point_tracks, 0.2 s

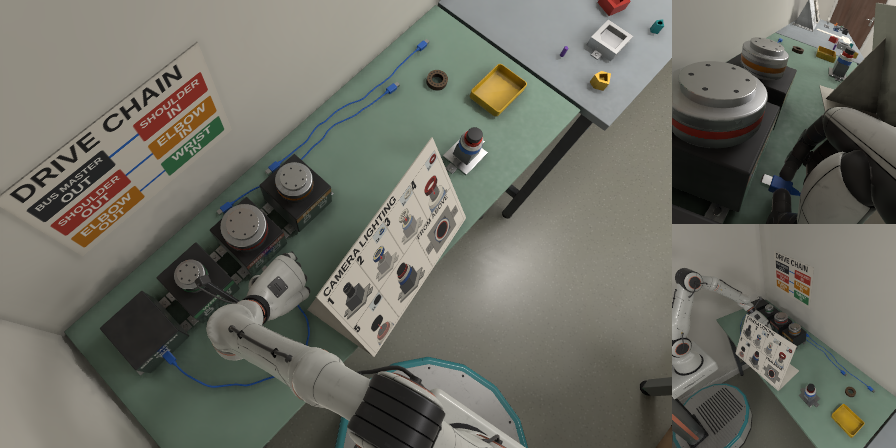R -151 124 1248, -18 10 98, 74 -64 20, 3, tips 24 48 154, 26 81 157, 9 64 89, -14 61 80, -31 59 72. Base. Camera 1245, -1 -34 -94
0: (275.1, 274.9, 1.130)
1: (268.3, 278.0, 1.245)
2: (275.5, 271.8, 1.250)
3: (0.024, 0.048, 0.154)
4: (0.026, 0.081, 0.157)
5: (0.009, 0.064, 0.089)
6: (-0.014, 0.061, 0.080)
7: (-0.031, 0.059, 0.072)
base: (0.000, 0.000, 0.000)

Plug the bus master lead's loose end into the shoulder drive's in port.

0: (272.9, 273.6, 1.130)
1: (267.1, 276.2, 1.246)
2: (273.4, 270.6, 1.250)
3: (0.026, 0.063, 0.148)
4: (0.029, 0.066, 0.149)
6: (-0.014, 0.062, 0.079)
7: (-0.030, 0.059, 0.072)
